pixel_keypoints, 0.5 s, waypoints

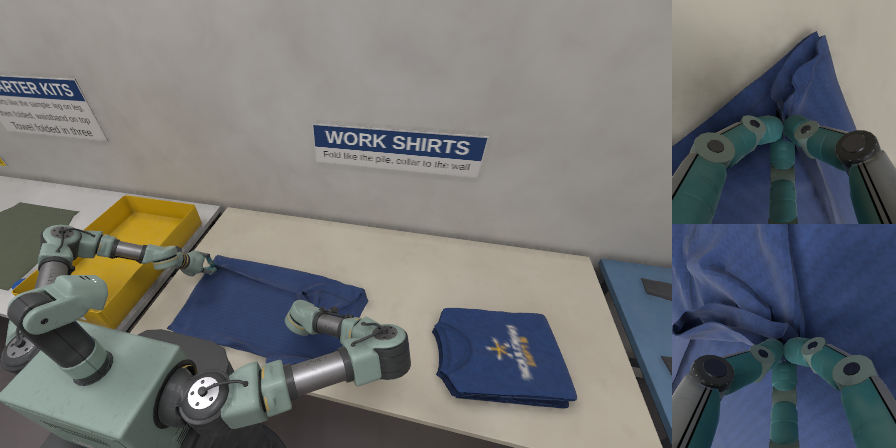R -92 323 1158, 0 29 96, -24 93 -29, 1, tips 0 -8 149, 8 4 149, -7 4 149. L -495 172 1366, 33 25 91, 13 -97 22, 2, tips 0 9 148, 7 -6 149, -8 -6 148. Base. Camera 1045, -4 -75 -66

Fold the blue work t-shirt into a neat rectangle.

R468641503472640501471645504t500501495i495498493m504497493 L354556500376561499376565501t500499496i497503494m504504494 B500500500
